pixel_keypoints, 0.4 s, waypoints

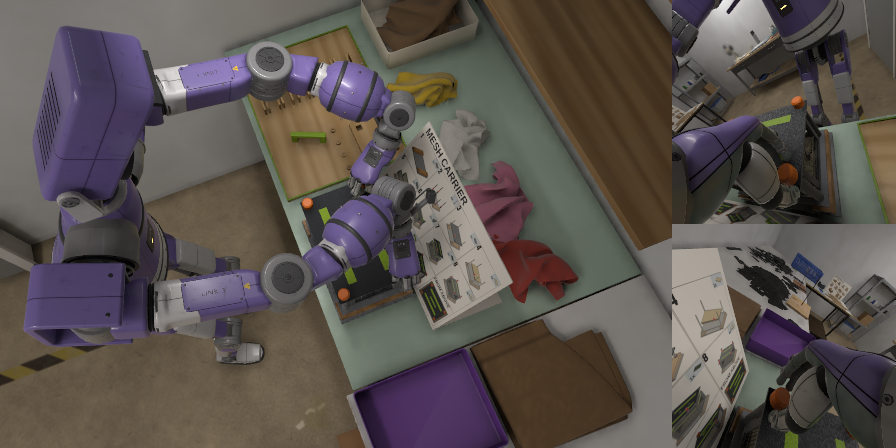R 158 103 1264, 5 34 94, 18 92 -34, 34, tips 15 22 124, 24 71 125, 6 72 125, -10 40 65. L 71 -105 1347, 5 35 94, 62 -75 24, 34, tips 15 -22 124, 24 -72 125, 7 -71 125, -10 -40 66. Base. Camera 1414, -5 -35 -94

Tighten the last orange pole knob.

R572543500563554498574579501t500500501i500499500m500498500r500500501 L528400500536420501520449499t500500500i500500500m500500500r500500500 B500500500
